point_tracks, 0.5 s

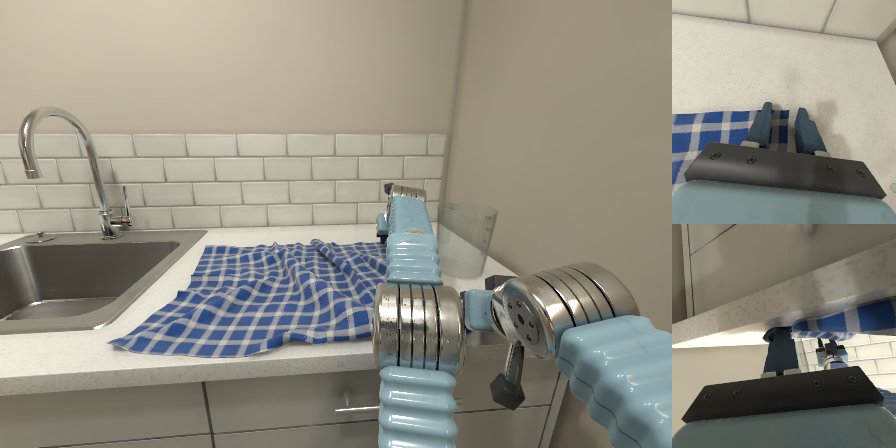R 230 145 462, 14 32 94, -98 -5 17, 0. L 154 40 810, 4 37 93, 100 2 -5, 34. Camera 1204, 0 -96 -29
0: (511.0, 311.6, 0.349)
1: (485.5, 314.4, 0.460)
2: (472.1, 313.1, 0.463)
10: (396.7, 221.1, 0.699)
11: (399.5, 237.5, 0.809)
12: (380.1, 237.2, 0.811)

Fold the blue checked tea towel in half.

0: (510.0, 313.7, 0.352)
1: (485.2, 317.0, 0.462)
2: (471.8, 315.7, 0.466)
10: (396.6, 222.2, 0.702)
11: (393.3, 238.4, 0.813)
12: (386.1, 238.3, 0.814)
